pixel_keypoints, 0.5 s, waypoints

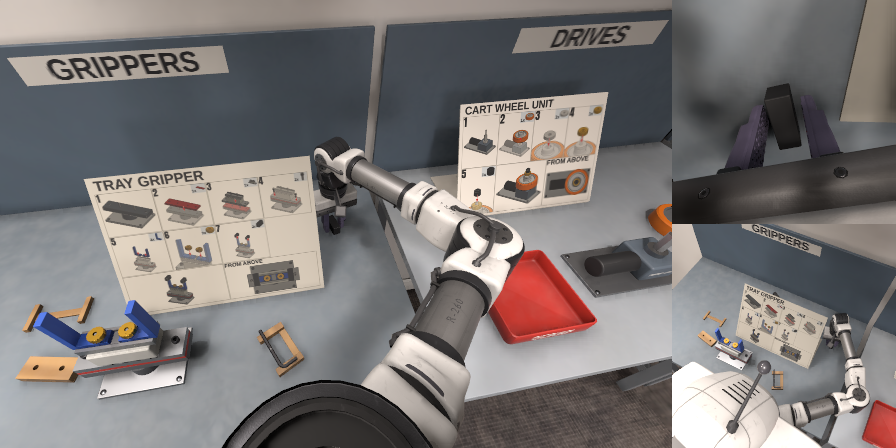R -7 2 826, 0 68 73, -91 31 -28, 32. Base. Camera 624, 0 -68 -74

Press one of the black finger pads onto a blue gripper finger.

R496448496500496491493500502 B500500500
